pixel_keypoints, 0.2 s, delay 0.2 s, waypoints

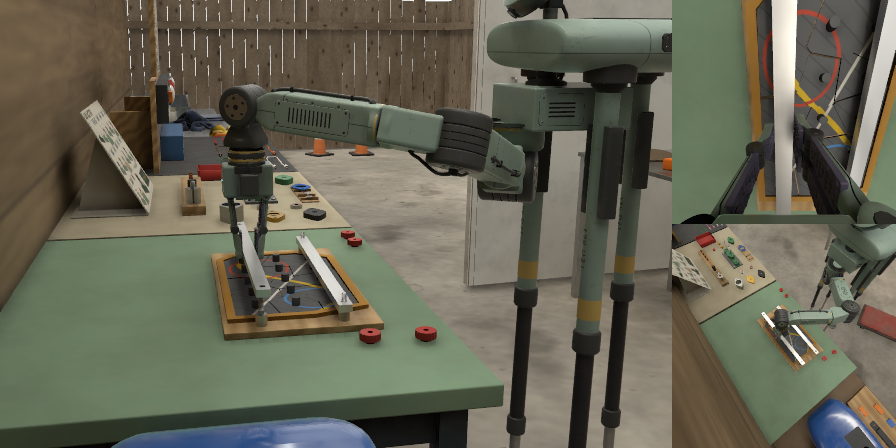R -152 40 1367, 0 97 23, 98 -5 20, 22. Base. Camera 428, 0 -97 -22

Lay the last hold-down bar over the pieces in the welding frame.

R411441502407542503418541500 B500500500
